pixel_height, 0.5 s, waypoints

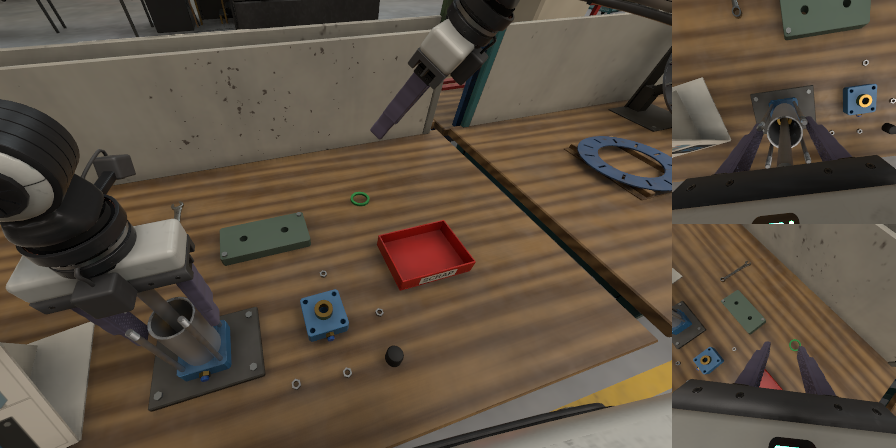R 89 233 446, -42 87 27, 55 0 84, 50. L -212 364 149, 0 100 0, 96 0 29, 80. Base. Camera 494, 0 74 67, 100 0 0

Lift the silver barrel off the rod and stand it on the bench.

R387121260 L175322133500500500460 B500500500
